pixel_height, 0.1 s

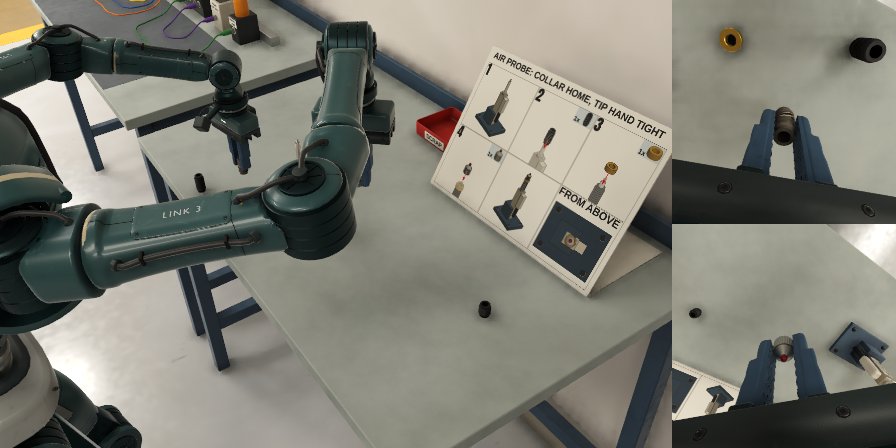R -10 591 853, 0 100 0, -97 0 24, 18. L -254 782 1208, 0 100 0, -66 0 75, 18. Base. Camera 850, -4 62 78, 100 7 0

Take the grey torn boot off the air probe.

R356175258500500500482 L242168046500500500482
